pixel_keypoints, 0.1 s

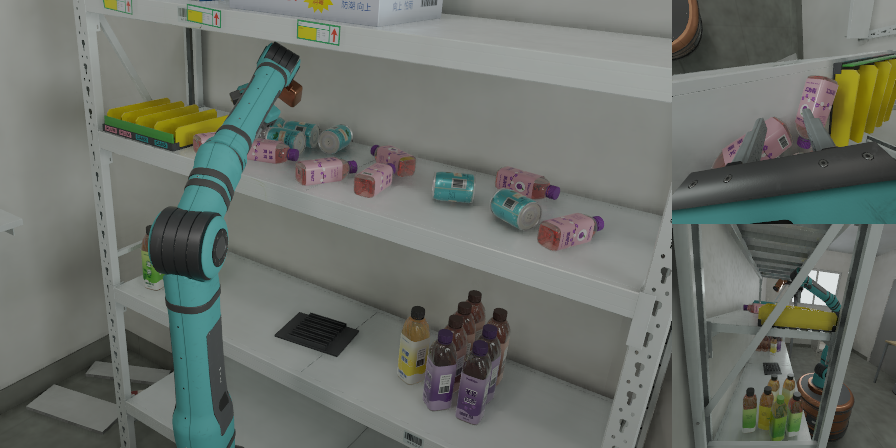R -240 -224 1642, -48 64 60, -73 -67 12, 51. Base. Camera 1043, 5 -92 -40

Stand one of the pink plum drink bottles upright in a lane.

R426298511413363512398333517
